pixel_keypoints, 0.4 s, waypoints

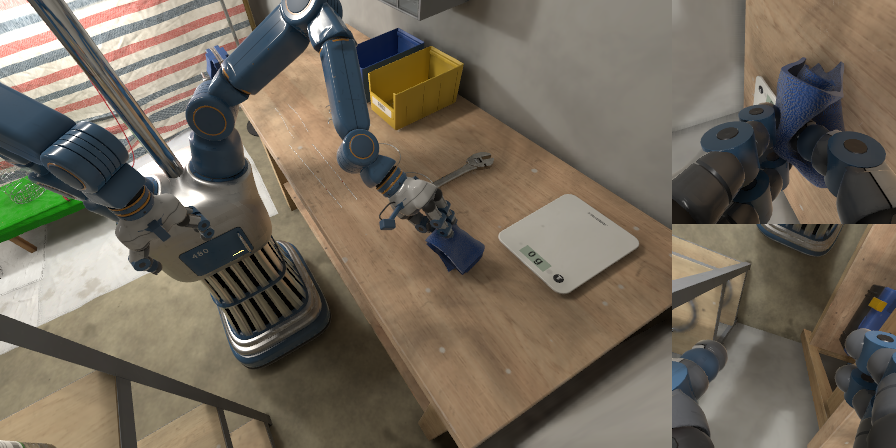R -294 41 596, 15 59 80, 69 -63 34, 79, tips 0 -51 116, 15 51 117, -15 50 118. L 207 2 632, 77 64 9, -34 28 90, 0, tips 0 14 116, 13 -11 121, -21 -4 117. Camera 642, -14 -59 -80

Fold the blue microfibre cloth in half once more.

R300470500317559498365505502t500500500i500500500m500500500 L537447575577503571583499573t500485490i502516491m506509494
